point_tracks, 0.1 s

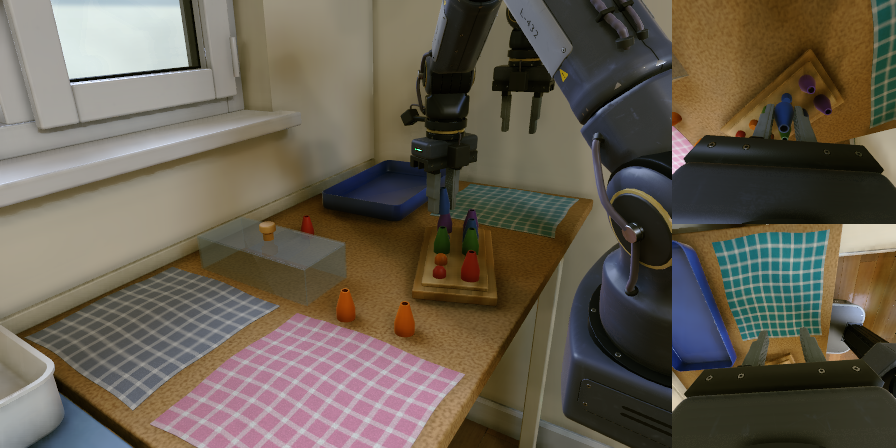R 382 -204 1014, 4 93 38, 82 18 -54, 45. L 189 -36 867, 4 93 37, 86 -21 45, 27. Base. Camera 397, -4 -93 -37
0: (523.9, 65.2, 0.969)
1: (502.4, 124.3, 1.031)
2: (534.2, 126.5, 0.996)
10: (444.1, 136.2, 0.822)
11: (450.9, 200.4, 0.878)
12: (430.5, 205.6, 0.856)
base: (0.000, 0.000, 0.000)

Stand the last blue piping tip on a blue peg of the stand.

0: (523.9, 65.2, 0.969)
1: (502.4, 124.3, 1.031)
2: (534.2, 126.6, 0.997)
10: (446.4, 149.9, 0.831)
11: (452.4, 212.8, 0.886)
12: (433.9, 217.9, 0.866)
